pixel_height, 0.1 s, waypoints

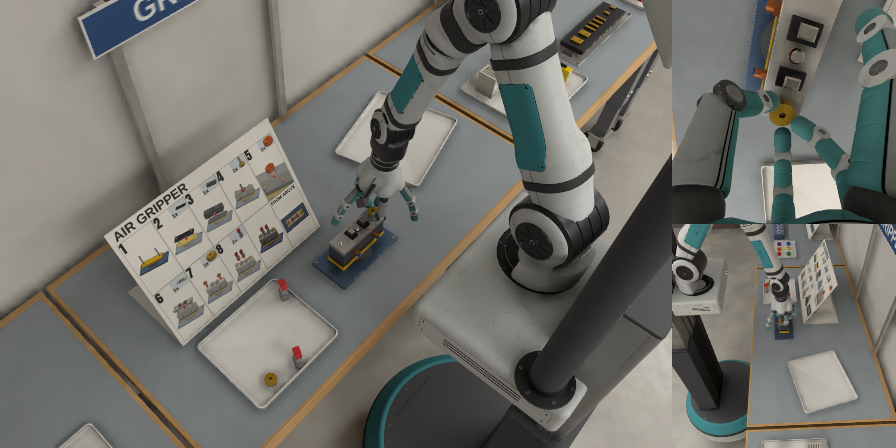R 88 1101 828, -10 99 -5, -16 3 99, 24, tips 0 -21 145, 89 -29 145, 7 15 143, -15 18 146, -89 -29 145. Base. Camera 1217, 0 81 58, 100 -1 0

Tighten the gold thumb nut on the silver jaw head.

R369208134500492498499t500501500i504499498m499499499r500499500l496499498 B500500500
